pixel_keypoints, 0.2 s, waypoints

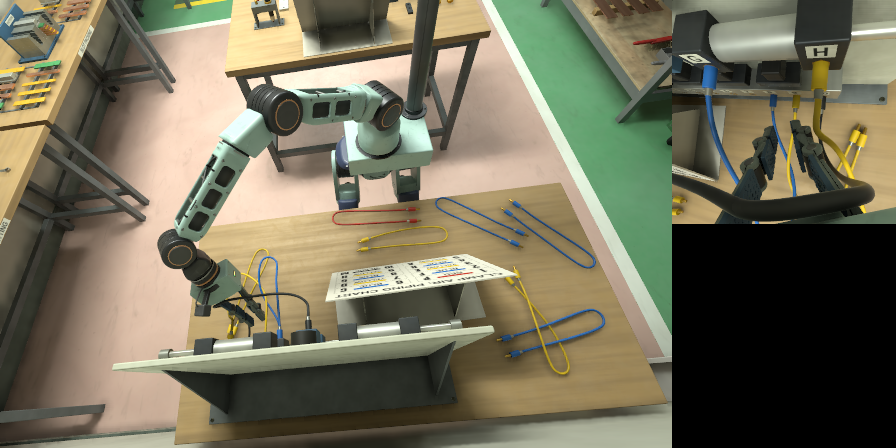R -214 239 827, 40 67 62, -88 48 4, 22. Base. Camera 967, -11 -45 -89

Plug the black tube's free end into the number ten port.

R379589443419619452405633450 B500500500
